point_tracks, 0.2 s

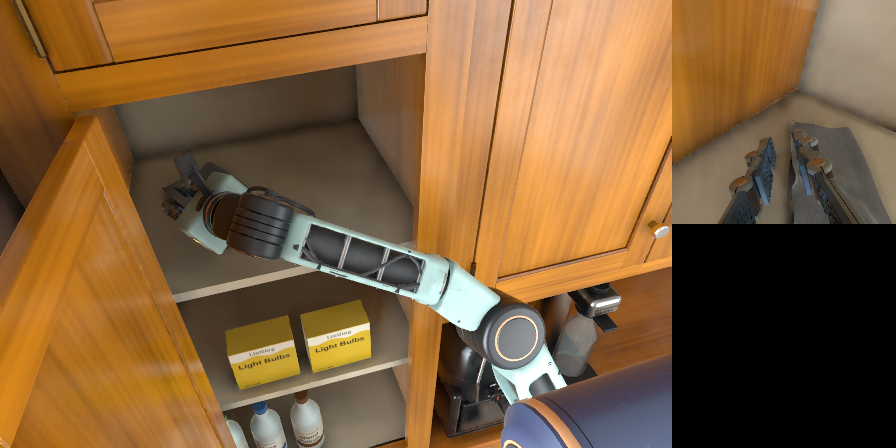R -255 -40 795, -59 -15 79, 53 -81 24, 23. Camera 2070, -7 -77 -64
0: (207.0, 208.1, 0.701)
1: (170.3, 209.1, 0.790)
2: (186.3, 188.2, 0.801)

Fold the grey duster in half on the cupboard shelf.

0: (223.5, 205.4, 0.673)
1: (174.3, 215.7, 0.756)
2: (210.2, 177.4, 0.781)
